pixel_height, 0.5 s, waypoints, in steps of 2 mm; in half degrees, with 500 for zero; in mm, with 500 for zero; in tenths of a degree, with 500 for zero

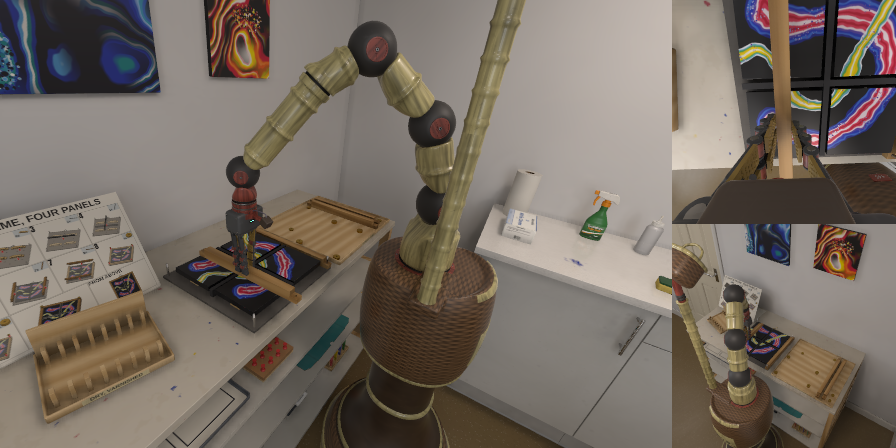R -205 542 774, 1 100 1, 51 -1 86, 23. Base. Camera 1515, 5 45 89, 99 -10 0

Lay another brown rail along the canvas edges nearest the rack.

R231274486499500500489 B500500500
